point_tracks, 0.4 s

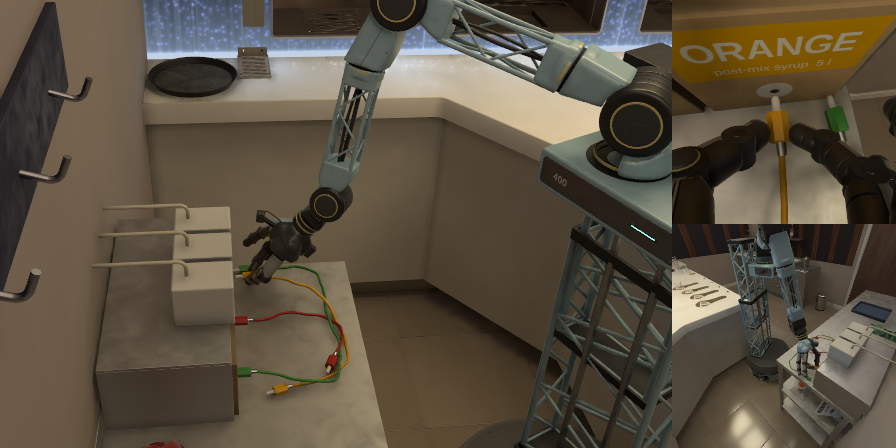R -194 112 1932, -66 60 45, 4 -57 82, 15, tips 0 -24 176, 30 94 176, 0 14 177, -30 94 176. Base. Camera 2105, 4 -83 -56
0: (285.5, 240.5, 1.878)
1: (252.4, 274.8, 1.918)
2: (254.2, 265.6, 1.947)
3: (0.000, -0.024, 0.176)
4: (0.030, 0.094, 0.176)
5: (0.000, 0.014, 0.177)
6: (-0.030, 0.094, 0.176)
base: (0.000, 0.000, 0.000)

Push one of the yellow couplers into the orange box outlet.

0: (280.7, 240.6, 1.876)
1: (248.1, 272.9, 1.922)
2: (249.1, 267.7, 1.939)
3: (0.000, -0.012, 0.171)
4: (0.030, 0.094, 0.177)
5: (0.000, -0.001, 0.171)
